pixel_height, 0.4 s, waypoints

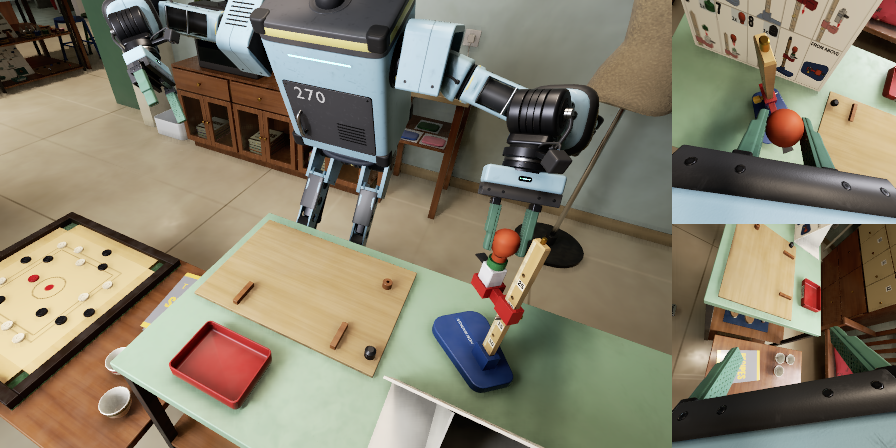R -364 333 792, 44 66 -61, -10 -64 -76, 110. L 286 382 426, -14 85 -50, -95 2 30, 39. Base. Camera 638, 3 63 77, 100 -4 0

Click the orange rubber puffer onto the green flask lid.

R166108305500500500500 L503246252500500500461 B500500500
